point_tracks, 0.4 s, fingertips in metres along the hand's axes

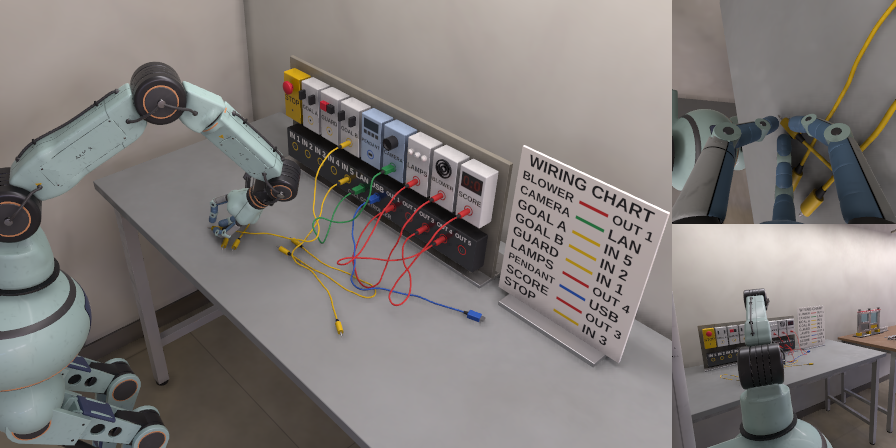R -293 0 1738, -69 39 60, 63 73 25, 15, tips 0 -16 146, 13 7 146, -14 8 146. Base. Camera 1044, -1 -81 -59
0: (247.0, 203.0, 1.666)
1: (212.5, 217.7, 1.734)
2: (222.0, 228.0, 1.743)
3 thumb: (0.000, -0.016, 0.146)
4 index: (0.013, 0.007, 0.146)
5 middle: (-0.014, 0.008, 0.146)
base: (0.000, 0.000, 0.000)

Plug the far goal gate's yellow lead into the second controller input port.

0: (247.9, 205.6, 1.672)
1: (212.9, 220.4, 1.739)
2: (222.9, 230.9, 1.748)
3 thumb: (0.000, -0.017, 0.147)
4 index: (0.014, 0.008, 0.147)
5 middle: (-0.014, 0.008, 0.147)
